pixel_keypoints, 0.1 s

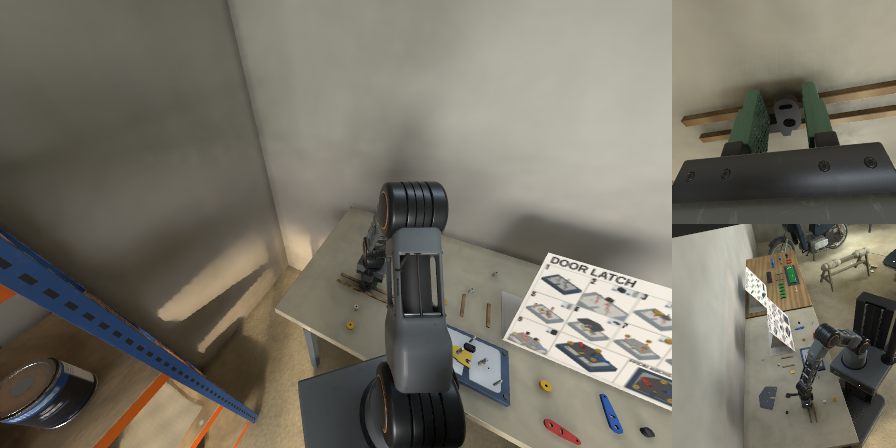R 127 208 846, 2 72 70, 88 32 -36, 33. Base. Camera 1615, 0 -73 -68

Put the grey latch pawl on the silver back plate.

R536554505
